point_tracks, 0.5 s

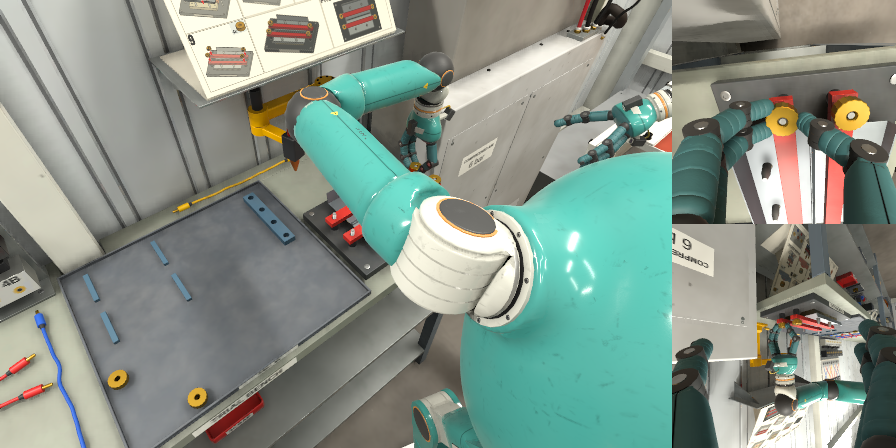R 525 -182 883, -83 36 42, -2 74 -67, 126, tips 0 -75 146, 12 74 147, -12 74 147. L 192 -141 955, 0 67 74, 50 64 -58, 19, tips 0 19 145, 12 -17 146, -12 -17 146. Base. Camera 683, 0 -67 -74
0: (634.9, 114.8, 0.832)
1: (560.7, 121.6, 0.932)
2: (585.6, 161.6, 0.834)
3: (0.000, -0.075, 0.146)
4: (0.012, 0.074, 0.147)
5: (-0.012, 0.074, 0.147)
10: (424.0, 120.9, 0.866)
11: (420.5, 168.7, 0.943)
12: (410.4, 159.6, 0.966)
13: (0.000, 0.019, 0.145)
14: (0.012, -0.017, 0.146)
15: (-0.012, -0.017, 0.146)
base: (0.000, 0.000, 0.000)

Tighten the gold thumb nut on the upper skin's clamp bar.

0: (634.6, 114.7, 0.833)
1: (560.4, 121.7, 0.933)
2: (585.5, 161.5, 0.834)
10: (423.5, 121.3, 0.867)
11: (418.0, 167.5, 0.948)
12: (412.8, 161.2, 0.964)
13: (0.000, 0.018, 0.145)
15: (-0.012, -0.015, 0.146)
